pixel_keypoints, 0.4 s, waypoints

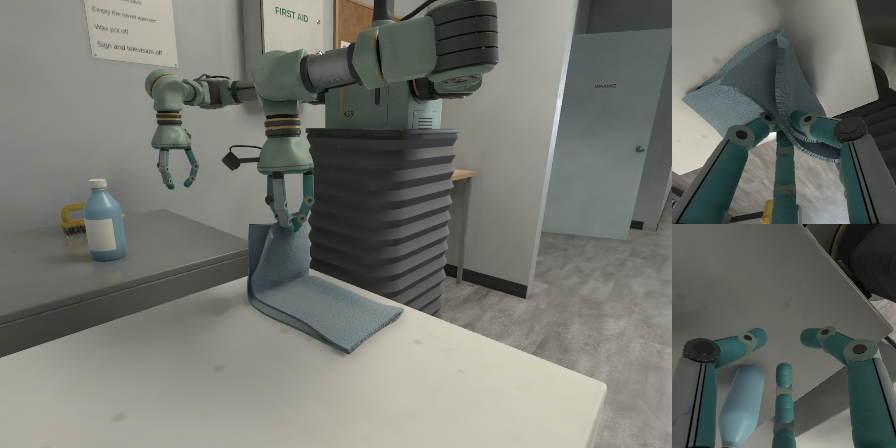R -431 -112 986, -1 97 26, 83 15 -53, 37, tips 0 -27 147, 23 13 147, -23 13 146. L -80 0 646, 5 98 21, -73 -10 68, 1, tips 0 16 147, 5 -1 148, -5 -1 148. Camera 302, 1 -97 -26

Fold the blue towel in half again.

R335369500333435502348438497t500500500i500500500m500500500 L486424399471526440501540392t500470480i460522460m538520462
